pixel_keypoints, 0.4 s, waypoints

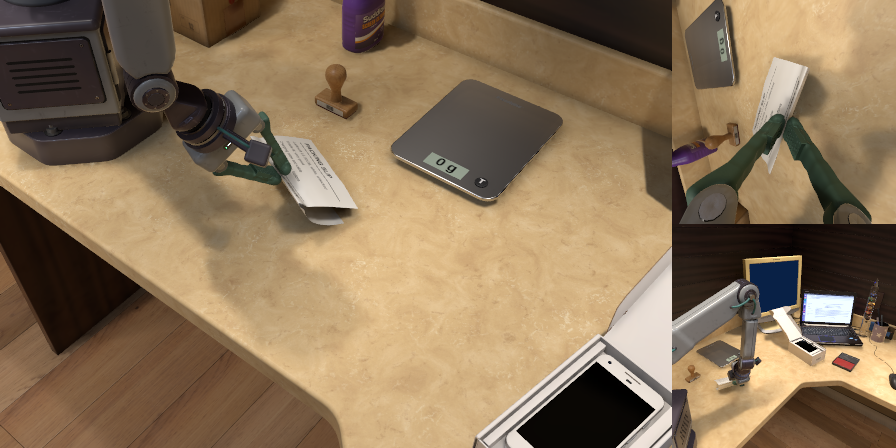R -77 -70 920, 52 35 78, -70 70 15, 1. Camera 693, -1 -68 -73

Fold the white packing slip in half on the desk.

R395360525437445526425455521
